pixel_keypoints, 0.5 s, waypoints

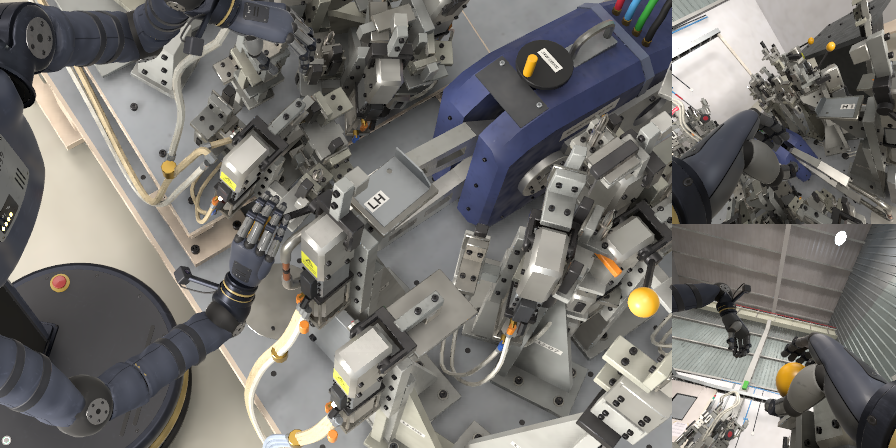R -111 -30 1659, 50 -85 18, -1 -22 -98, 71, tips 15 2 124, 21 88 125, 4 89 125, -12 89 121, -27 89 109. L -80 -260 1618, 27 51 82, -96 10 25, 36, tips 15 -21 124, 21 -72 125, 4 -73 125, -13 -73 121, -28 -75 110. Camera 2157, 2 -42 -91

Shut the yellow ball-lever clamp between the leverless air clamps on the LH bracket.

R388547462426479476431450487t499507501i500499500m500499500r500500500l500502500 L426190499434267499466260499i500500500m500500500r500500500l500500500
